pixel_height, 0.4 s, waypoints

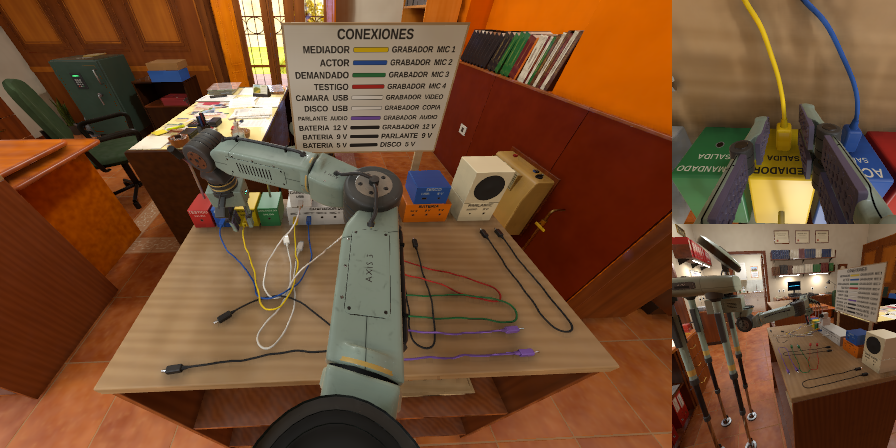R -271 458 533, -1 98 21, -100 1 -6, 28. Base. Head 0 41. Camera 506, 0 66 75, 100 0 0

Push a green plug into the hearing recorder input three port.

R239215094500497500500
